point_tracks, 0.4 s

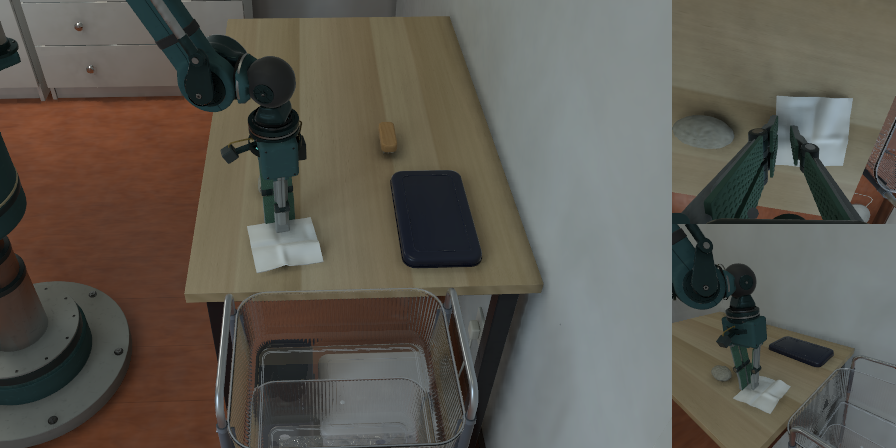R -109 -14 1348, 0 74 68, 23 66 -72, 20. Camera 940, 1 -73 -68
0: (276.1, 167.8, 1.266)
1: (277.9, 209.4, 1.362)
2: (281.5, 222.7, 1.333)

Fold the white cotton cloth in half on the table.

0: (276.5, 170.7, 1.271)
1: (278.8, 214.9, 1.360)
2: (280.6, 221.7, 1.345)
